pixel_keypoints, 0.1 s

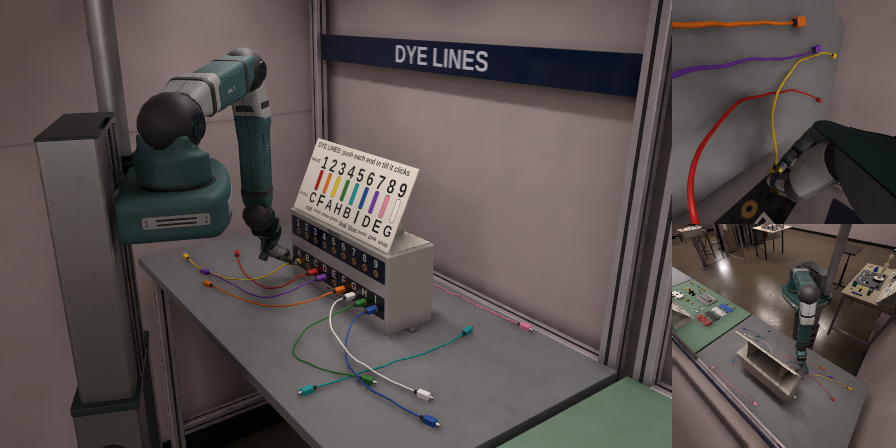R -121 100 1735, 71 48 51, -62 8 78, 0, tips 20 36 124, 16 58 125, 7 45 62. Base. Camera 737, -1 -94 -34

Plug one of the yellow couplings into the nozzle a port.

R424522501459551502455551502t499509497i502490496 B500500500
